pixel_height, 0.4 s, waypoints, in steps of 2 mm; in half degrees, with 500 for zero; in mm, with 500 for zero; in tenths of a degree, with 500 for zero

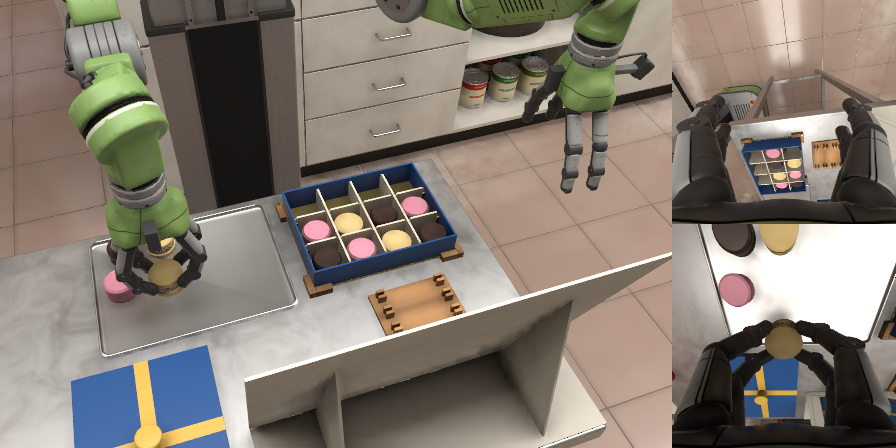R -215 663 506, -1 100 0, 95 1 33, 23, tips 19 -19 146, 18 20 145, -18 19 146, -18 -20 146. L 323 595 684, 0 100 0, 16 0 -99, 126, tips 19 73 147, 18 -74 146, -18 -74 146, -18 74 146. Base. Camera 1630, 1 75 67, 100 -1 0

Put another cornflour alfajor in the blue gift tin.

R249218481500500499485t499514495i500479492m500479492r500522491 L558145517i500500500m500500500r500500500 B500500500
